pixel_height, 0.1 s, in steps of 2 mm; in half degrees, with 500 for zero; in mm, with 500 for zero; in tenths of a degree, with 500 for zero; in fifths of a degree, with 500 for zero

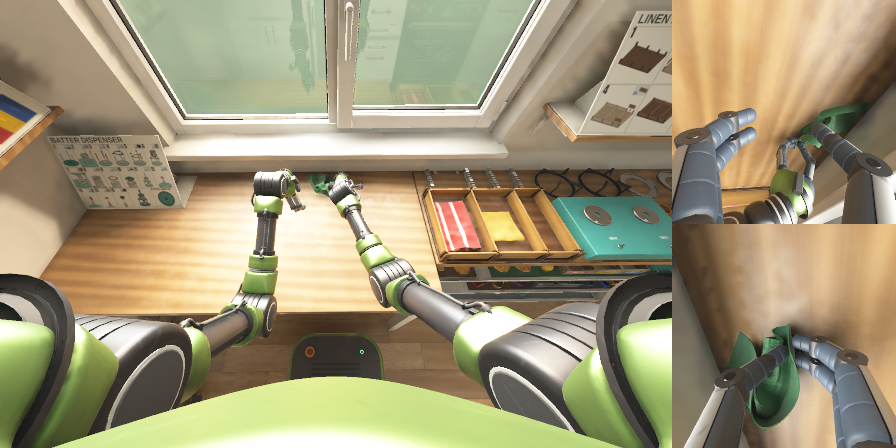R 24 781 643, 1 93 38, -1 38 -93, 3, tips 0 -3 144, 12 17 147, -12 17 147. L -141 678 537, 24 95 21, -18 -16 97, 61, tips 0 40 146, 12 -38 147, -12 -38 147. Base. Head 0 58. Camera 1585, 0 85 53, 100 0 0

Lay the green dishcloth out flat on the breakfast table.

R340194403500500500497t500502501i500495500m500495500 L298197454500500500501i500499500m500500500 B500500500
